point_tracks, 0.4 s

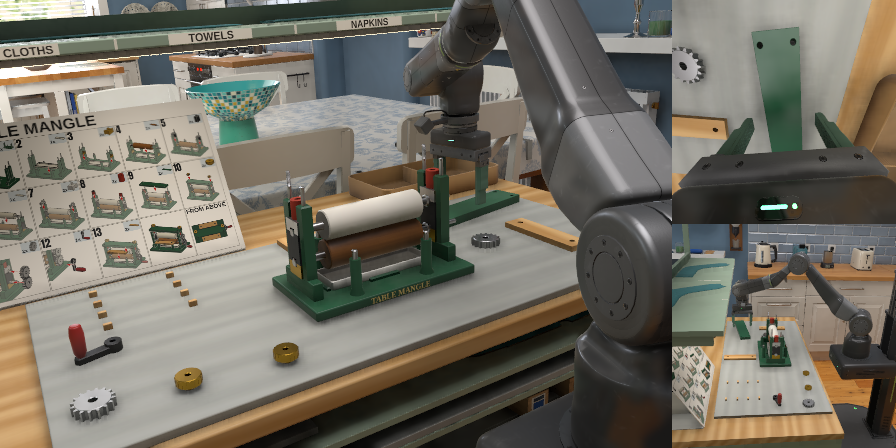R 238 -60 1203, 7 94 33, -61 -22 76, 88. Base. Camera 1184, -7 -94 -32
0: (458.8, 129.8, 1.164)
1: (481.5, 197.1, 1.162)
2: (438.4, 187.0, 1.244)
base: (0.000, 0.000, 0.000)

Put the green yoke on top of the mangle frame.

0: (457.8, 130.0, 1.164)
1: (480.5, 197.3, 1.162)
2: (437.4, 187.2, 1.244)
